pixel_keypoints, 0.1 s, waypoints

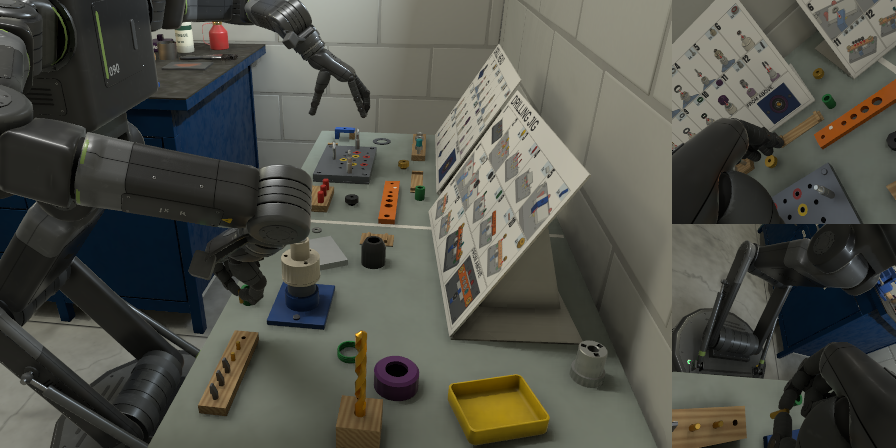R -132 101 789, 9 78 62, -74 -37 57, 0, tips 17 36 106, 19 53 108, 7 44 65, -10 42 57, -22 41 52. L 5 -258 1286, 1 89 46, -99 -5 12, 96, tips 15 12 123, 21 -106 124, 4 -106 125, -13 -107 122, -28 -104 102. Base. Camera 1334, -1 -89 -46

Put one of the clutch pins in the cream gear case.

R403436498425546497415538498t501503499i501496498m500500500r499501500l500500500 L501251500476330500526332500 B501500500
